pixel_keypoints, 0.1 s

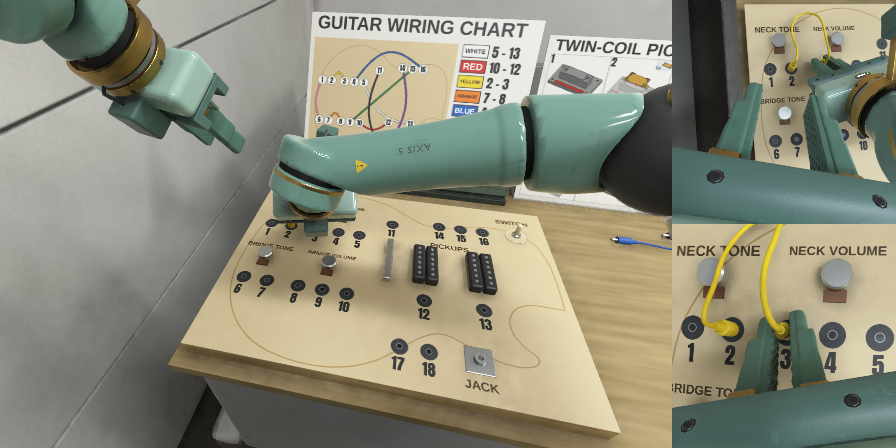R -31 -8 547, -3 22 98, 100 -3 4, 11. L -138 -102 387, 26 26 93, 89 30 -33, 33. Base. Head 2 42. Camera 408, 0 -74 -67

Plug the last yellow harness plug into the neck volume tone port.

R478463505474496504487495503 L300262500 B500500500 E500500
